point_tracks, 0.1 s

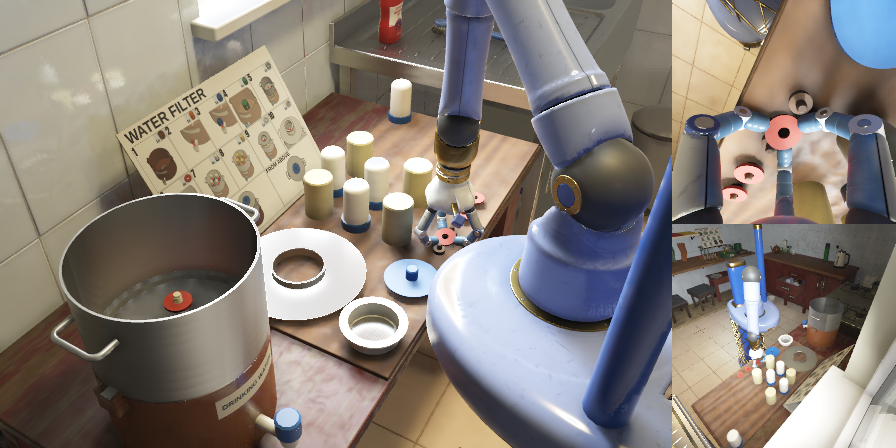R 208 30 1241, 1 78 62, -87 -30 39, 33, tips 0 -26 132, 21 12 132, -20 12 132. Base. Camera 805, -1 -79 -62
0: (449.9, 187.6, 1.167)
1: (456.8, 243.1, 1.231)
2: (430.7, 234.7, 1.251)
3: (0.000, -0.026, 0.132)
4: (0.021, 0.012, 0.132)
5: (-0.020, 0.012, 0.132)
base: (0.000, 0.000, 0.000)

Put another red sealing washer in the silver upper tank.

0: (450.1, 187.6, 1.167)
1: (453.4, 242.0, 1.234)
2: (434.5, 235.8, 1.249)
3: (0.000, -0.024, 0.131)
4: (0.017, 0.010, 0.131)
5: (-0.017, 0.010, 0.131)
